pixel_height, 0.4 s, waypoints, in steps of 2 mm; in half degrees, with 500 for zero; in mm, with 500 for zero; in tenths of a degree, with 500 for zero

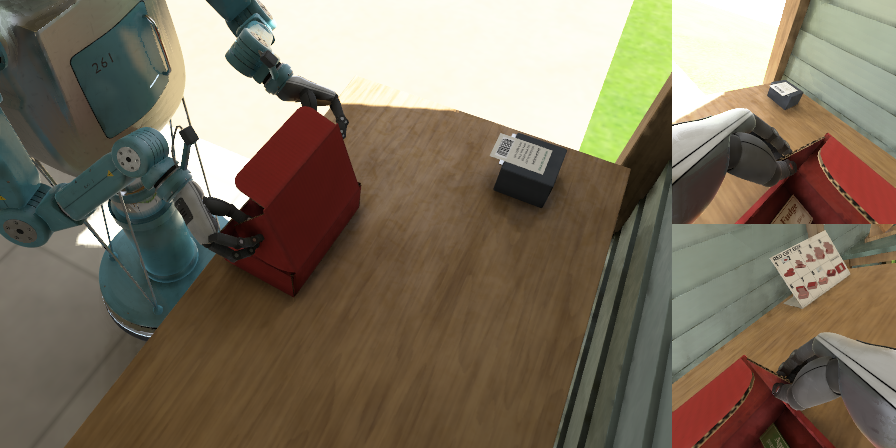R -139 738 514, 84 52 14, 4 21 -98, 3, tips 16 46 122, 21 61 125, 4 67 124. L -13 739 729, 29 52 -80, -87 -21 -45, 1, tips 15 -44 123, 21 -58 125, 4 -62 124. Base. Camera 1689, 0 81 58, 100 0 0

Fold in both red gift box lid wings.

R258224476503509499497t501505498i500493498m500499500 L326142475497491502499t501492497i500507498m500501500 B500500500
